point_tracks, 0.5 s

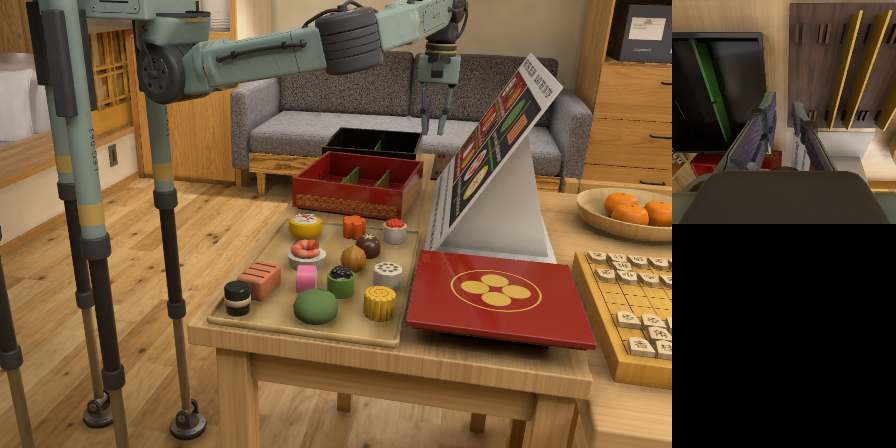R 210 -212 1304, -4 93 37, 98 11 -18, 20. Base. Camera 1133, 2 -93 -37
0: (438.0, 67.8, 1.260)
1: (423.0, 123.9, 1.308)
2: (441.7, 125.4, 1.301)
base: (0.000, 0.000, 0.000)

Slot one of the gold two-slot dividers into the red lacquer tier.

0: (479.9, 80.8, 1.266)
1: (464.1, 136.4, 1.313)
2: (482.9, 137.8, 1.306)
